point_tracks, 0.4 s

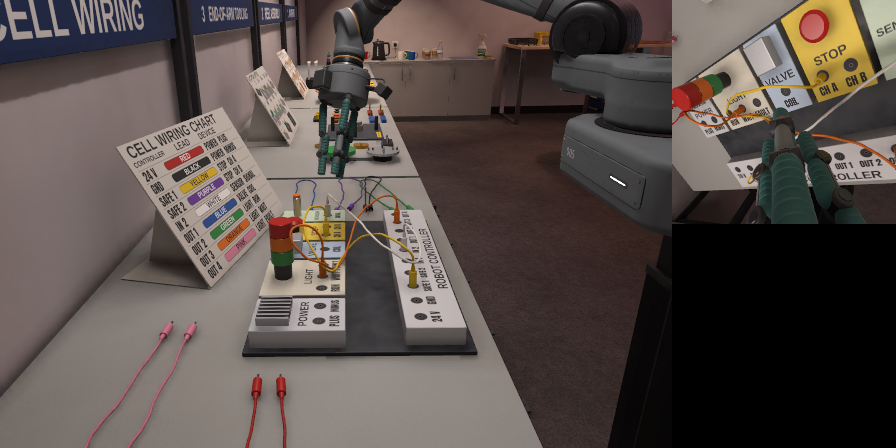R -7 -109 1045, -14 99 -8, -25 5 97, 28. Base. Camera 475, -2 -93 -37
0: (340.1, 109.7, 1.055)
1: (334.5, 166.3, 1.022)
2: (328.7, 169.9, 1.068)
base: (0.000, 0.000, 0.000)

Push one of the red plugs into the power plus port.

0: (313.3, 116.3, 0.963)
1: (326.6, 179.4, 0.939)
2: (317.9, 182.8, 0.984)
